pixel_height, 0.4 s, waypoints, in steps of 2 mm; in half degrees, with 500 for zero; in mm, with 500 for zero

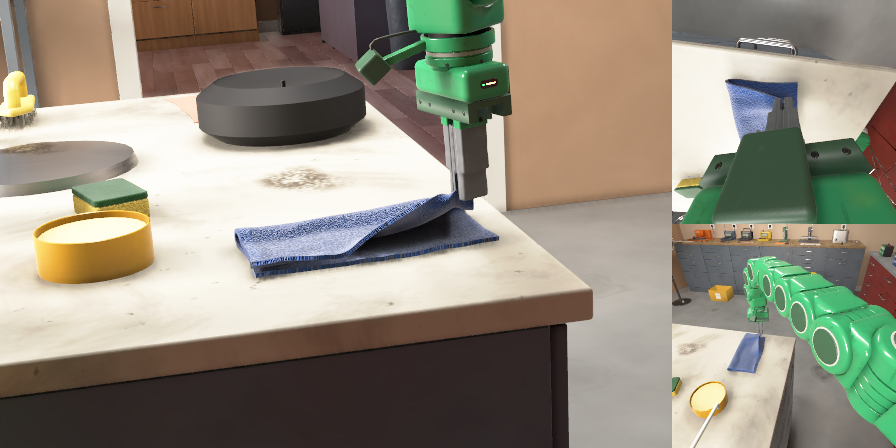R 111 278 1073, 4 100 4, 45 2 -90, 3. Camera 1083, -2 28 96, 100 7 0

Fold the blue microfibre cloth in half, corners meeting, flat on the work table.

R487212388498520503499
